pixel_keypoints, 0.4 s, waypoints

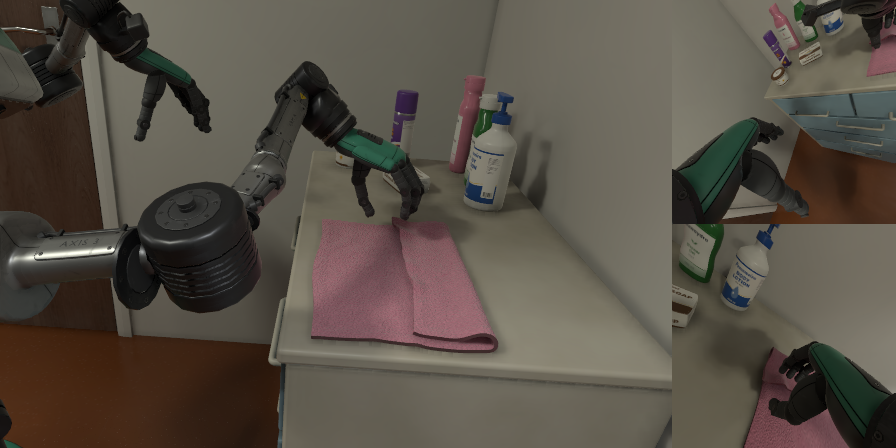R 80 -25 769, 13 91 40, 98 -5 -20, 40, tips 16 19 124, 21 74 125, 4 75 125, -12 75 121, -28 77 109. L -273 -159 827, -8 90 43, -71 25 -66, 96, tips 15 12 123, 21 -106 124, 4 -106 125, -13 -107 122, -28 -104 102. Camera 494, 8 -90 -43

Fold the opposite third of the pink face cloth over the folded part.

R531342407516466413555465418t500500500i500500500m501501500r500500500l501500499 L334247500
